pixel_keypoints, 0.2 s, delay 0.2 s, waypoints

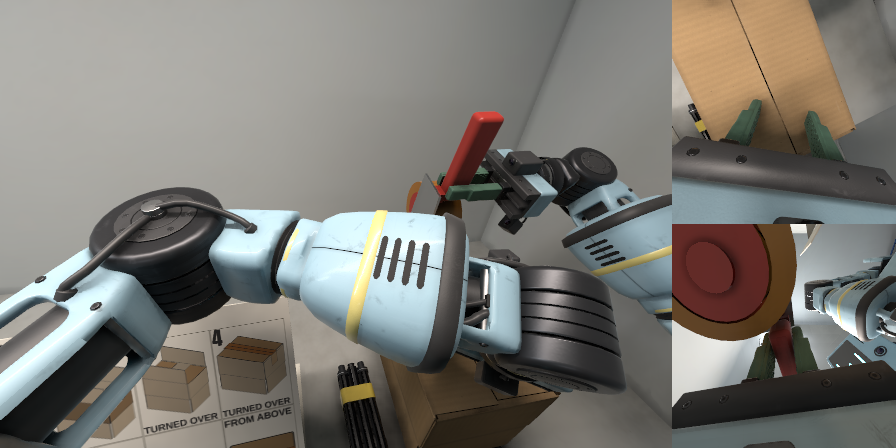R 171 -57 385, -99 8 -12, 14 73 -67, 22. L 201 182 365, 21 51 83, 89 25 -37, 56. Base. Head 0 34. Camera 1359, 0 -83 -56

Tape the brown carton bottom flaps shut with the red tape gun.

R705456426624457405632473442 L668676514671713507609676510 B500500500 E500500
